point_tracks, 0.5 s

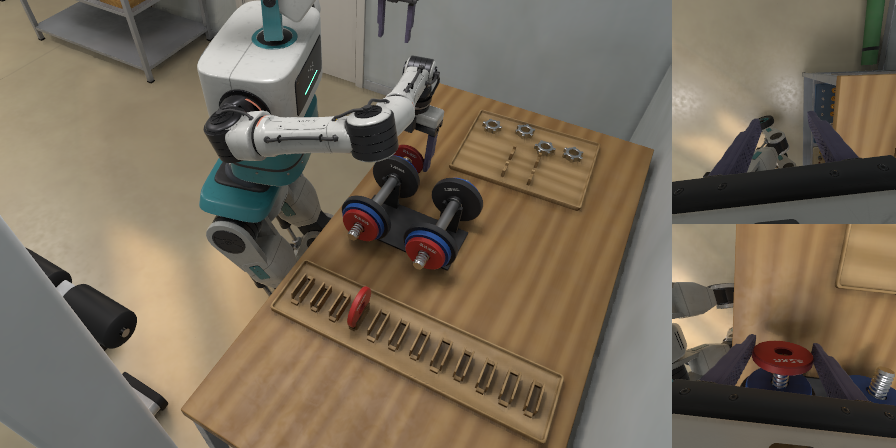R 188 -167 1333, 1 65 76, 86 38 -34, 88. L 179 -581 1588, 1 65 76, 91 30 -28, 75. Base. Camera 988, -1 -65 -76
0: (412.6, 120.9, 1.242)
1: (389.2, 151.1, 1.352)
2: (427.2, 165.3, 1.315)
10: (396.3, -4.7, 1.497)
11: (408.0, 37.0, 1.575)
12: (378.9, 30.8, 1.601)
base: (0.000, 0.000, 0.000)

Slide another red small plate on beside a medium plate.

0: (410.6, 123.3, 1.233)
1: (388.9, 154.2, 1.341)
2: (423.6, 167.2, 1.308)
10: (396.2, -4.7, 1.497)
11: (407.9, 36.9, 1.575)
12: (378.9, 30.7, 1.601)
